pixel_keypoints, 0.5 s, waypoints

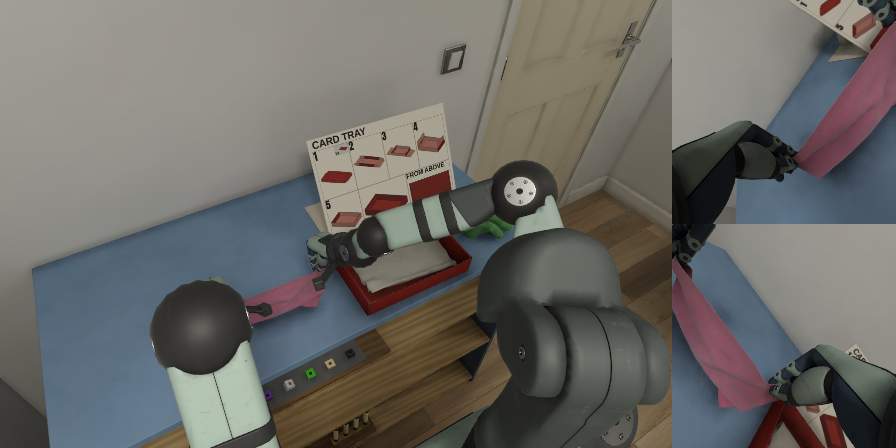R -39 91 960, -9 62 78, -57 -67 47, 0, tips 12 36 105, 19 41 105, 2 42 105, -11 38 102. L -227 168 898, -5 61 79, 35 75 -55, 0, tips 13 -39 104, 20 -43 106, 3 -41 106, -11 -38 102. Base. Camera 911, 0 -71 -71

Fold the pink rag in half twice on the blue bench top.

R490537504490591502484581503t503521490i497487494m502494497r500501500 L384607507395658504393645505t502481491i496514494m501507496r500500500 B500500500
